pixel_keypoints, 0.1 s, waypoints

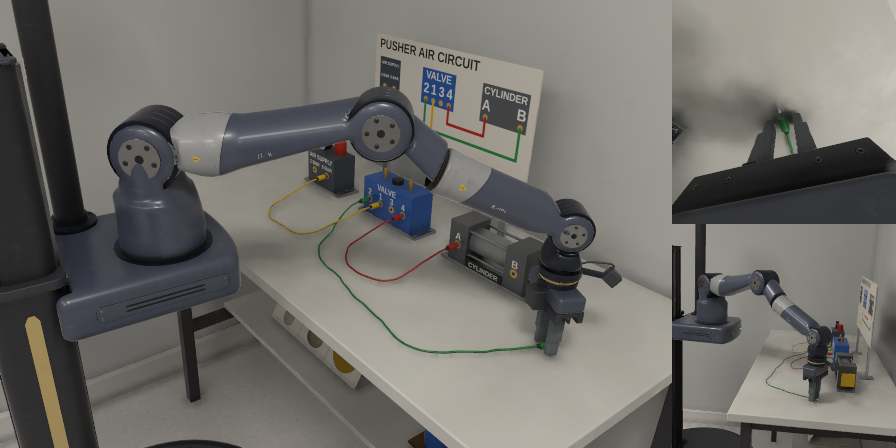R 364 203 1109, -1 90 44, 16 43 -89, 27. Base. Camera 1460, 1 -90 -44

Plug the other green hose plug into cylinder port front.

R718588502701665500713688504 B500500500
